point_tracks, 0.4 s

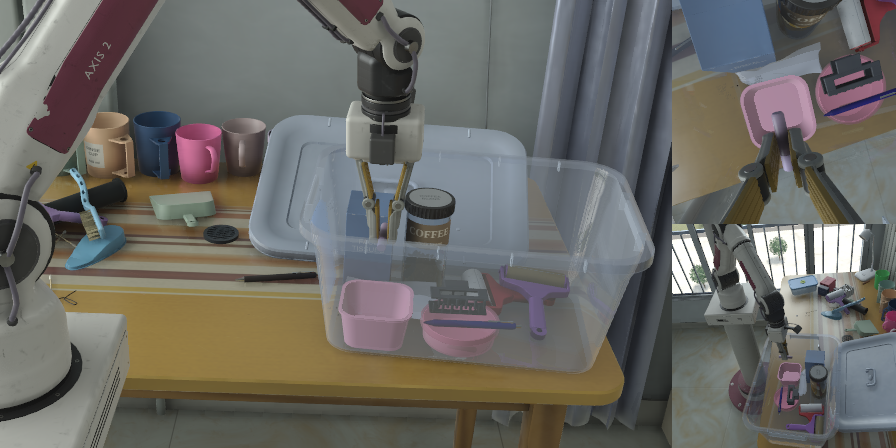R 66 7 1295, 1 86 51, 99 6 -12, 11. Camera 779, 4 -89 -46
0: (384.1, 150.0, 1.234)
1: (371.2, 227.1, 1.297)
2: (393.8, 228.5, 1.293)

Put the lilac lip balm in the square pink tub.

0: (379.3, 222.6, 1.291)
1: (371.0, 293.9, 1.353)
2: (384.8, 294.9, 1.350)
